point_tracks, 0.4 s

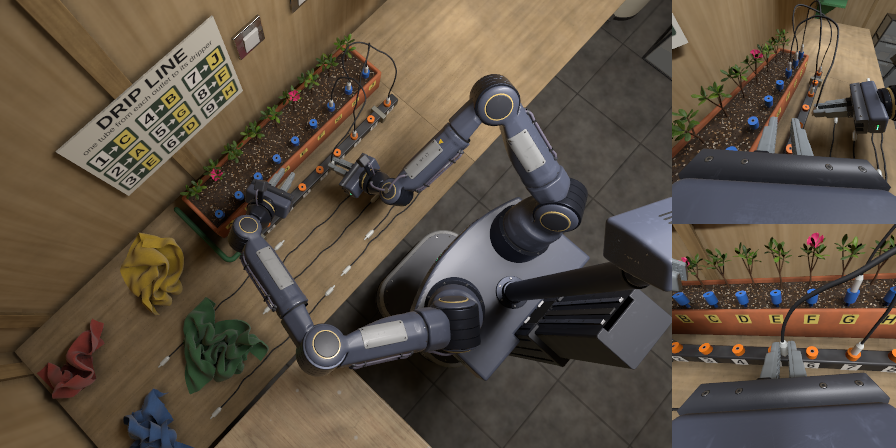R -3 -168 1272, -70 -40 59, 59 -79 17, 11. L -131 -127 1177, 35 -67 65, 91 40 -8, 19. Base. Camera 1307, 0 -21 -98
0: (365.3, 177.7, 1.201)
1: (330.6, 167.5, 1.269)
2: (337.0, 159.2, 1.274)
10: (264.3, 204.0, 1.098)
11: (291.7, 177.4, 1.175)
12: (278.4, 171.6, 1.178)
base: (0.000, 0.000, 0.000)

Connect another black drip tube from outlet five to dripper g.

0: (351.7, 180.0, 1.218)
1: (319.2, 168.6, 1.287)
2: (323.3, 163.2, 1.290)
10: (256.2, 215.0, 1.097)
11: (285.4, 188.4, 1.173)
12: (272.3, 182.1, 1.177)
